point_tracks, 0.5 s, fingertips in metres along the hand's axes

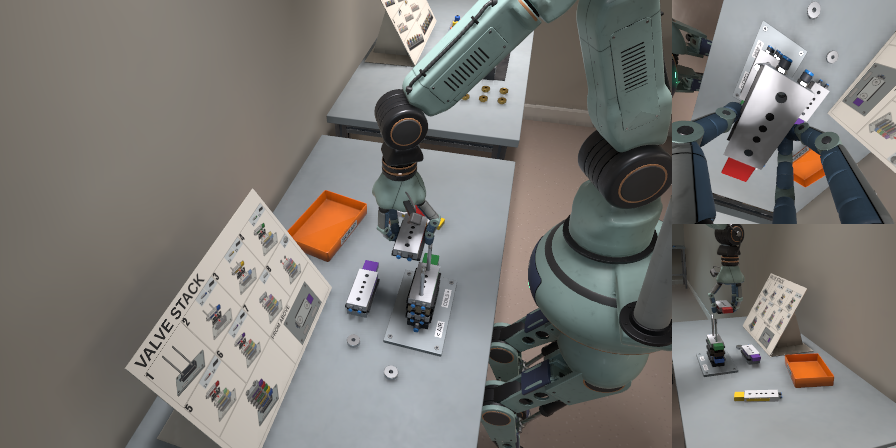R 119 17 959, 7 73 69, -95 -17 27, 32, tips 0 -59 146, 5 5 146, -5 5 146. Base. Camera 887, -6 -73 -68
0: (398.1, 183.4, 0.877)
1: (410.4, 234.3, 0.952)
2: (383.7, 229.6, 0.966)
3 thumb: (0.000, -0.059, 0.146)
4 index: (0.005, 0.005, 0.146)
5 middle: (-0.005, 0.005, 0.146)
base: (0.000, 0.000, 0.000)

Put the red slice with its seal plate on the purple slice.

0: (355.3, 208.0, 0.965)
1: (370.4, 253.0, 1.040)
2: (344.6, 248.1, 1.055)
3 thumb: (0.000, -0.027, 0.142)
4 index: (-0.023, -0.013, 0.121)
5 middle: (0.023, -0.013, 0.121)
